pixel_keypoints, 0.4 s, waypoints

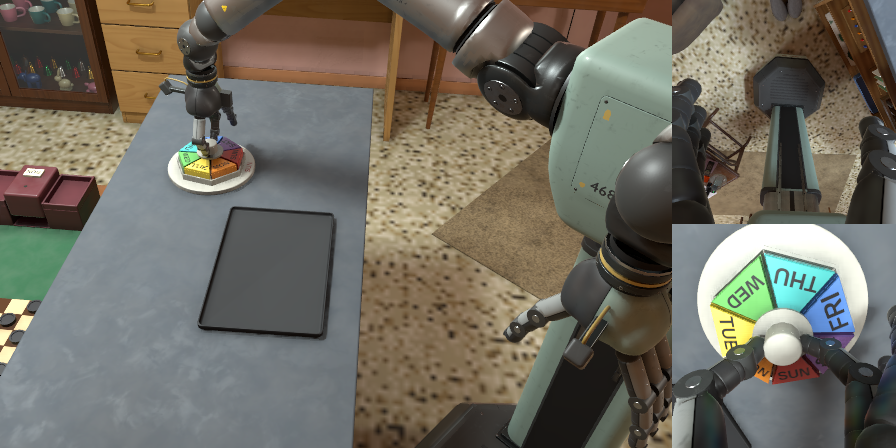R -269 -172 1332, -4 74 67, 22 -65 73, 23, tips 0 -23 144, 23 87 141, 0 19 146, -23 89 139. L 245 150 628, -3 75 67, -70 -49 51, 126, tips 0 76 145, 23 -74 147, 0 -74 147, -23 -74 147. Base. Camera 836, 4 -75 -67

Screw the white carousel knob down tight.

R368306502368382509379377495t500518493i500492505m500472487r500489506 L780601500
